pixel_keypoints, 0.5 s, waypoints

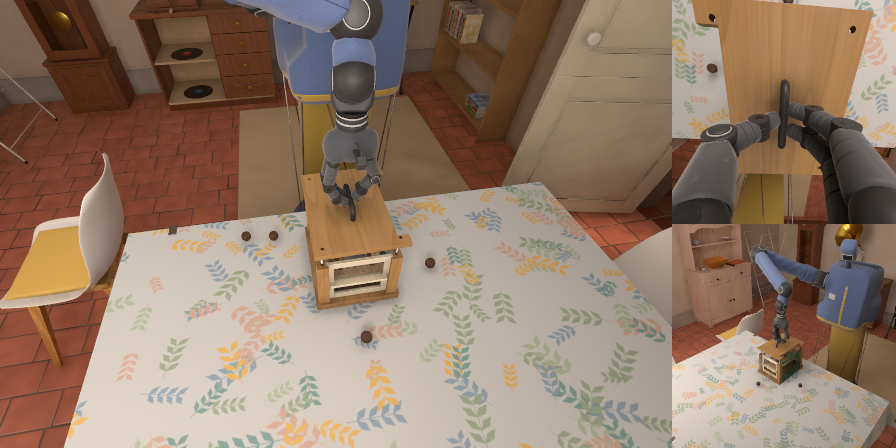R 29 -67 784, 0 68 73, -99 12 -12, 6, tips 0 -16 175, 15 13 178, -15 13 177. Base. Camera 785, 0 -68 -73

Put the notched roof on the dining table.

R551404361549479372540475383t500525487i500480491m500479490 B500500500
